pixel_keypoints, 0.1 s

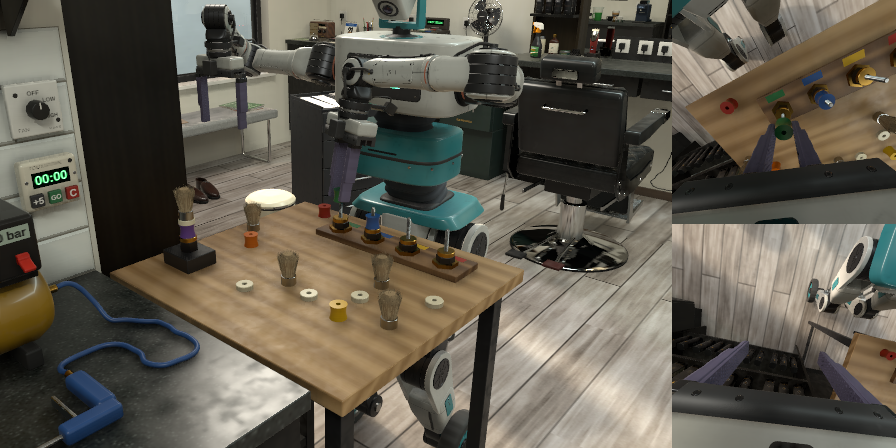R -296 -272 1653, 0 93 37, 80 23 -56, 128. L 8 -65 1359, -16 95 27, 52 32 -80, 30. Base. Camera 542, 0 -93 -37

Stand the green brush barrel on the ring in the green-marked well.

L512374500505457509500453492
